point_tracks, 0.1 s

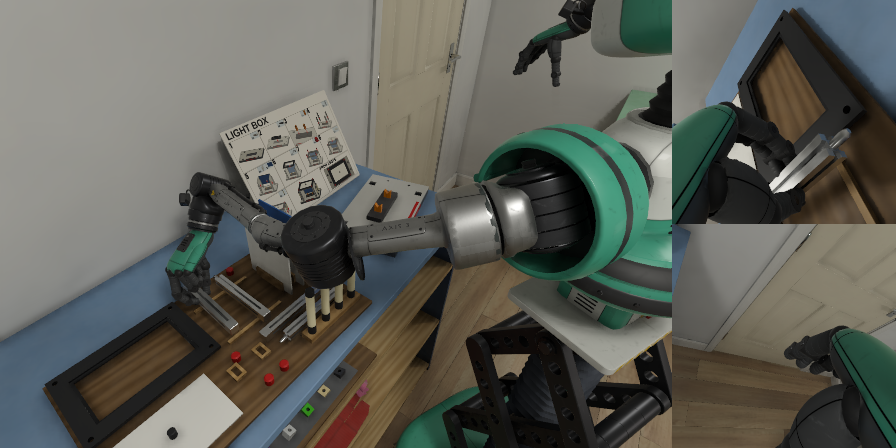R 517 -383 999, 1 80 60, -48 -53 70, 96, tips 15 -12 123, 21 106 124, 4 106 125, -13 107 122, -28 104 102. L -283 145 803, 24 88 42, 65 -46 61, 13, tips 16 -33 124, 24 -61 125, 9 -62 125, -10 -43 56, -22 -42 51. Base. Camera 1554, -1 -80 -60
0: (550.5, 23.2, 0.927)
1: (555.0, 80.7, 0.958)
2: (517.1, 69.2, 1.040)
3: (0.015, -0.012, 0.123)
4: (0.021, 0.106, 0.124)
5: (0.004, 0.106, 0.125)
6: (-0.013, 0.107, 0.122)
7: (-0.028, 0.104, 0.102)
10: (175.2, 243.2, 0.753)
11: (205.8, 288.2, 0.813)
12: (191.9, 297.4, 0.793)
13: (0.016, -0.033, 0.124)
14: (0.024, -0.061, 0.125)
15: (0.009, -0.062, 0.125)
16: (-0.010, -0.043, 0.056)
17: (-0.022, -0.042, 0.051)
base: (0.000, 0.000, 0.000)

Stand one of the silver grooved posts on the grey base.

0: (550.7, 23.2, 0.927)
1: (555.2, 80.7, 0.958)
2: (517.3, 69.2, 1.040)
10: (174.9, 241.2, 0.747)
11: (202.9, 288.2, 0.804)
12: (194.4, 293.8, 0.792)
13: (0.020, -0.068, 0.107)
14: (0.020, -0.043, 0.118)
15: (0.005, -0.044, 0.117)
17: (-0.021, -0.041, 0.051)
